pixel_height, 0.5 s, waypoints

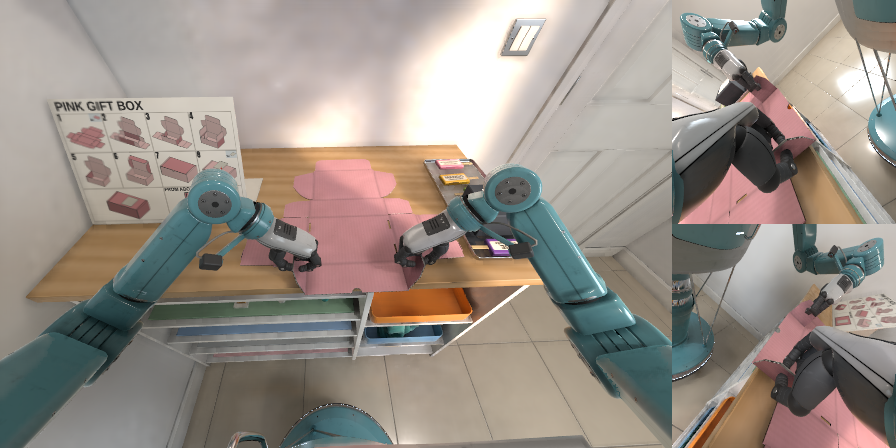R 162 411 256, 0 100 1, -100 0 -4, 0, tips 17 35 106, 19 51 107, 6 44 63. L -74 412 245, 0 100 0, -100 0 -4, 0, tips 17 -35 106, 19 -51 108, 6 -45 64. Base. Camera 452, 0 74 67, 100 0 0

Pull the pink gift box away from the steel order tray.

R414274040500500500500t502508496i502493496m500500500 L299278040500500500500t501491496i501508495m500500500 B500500500
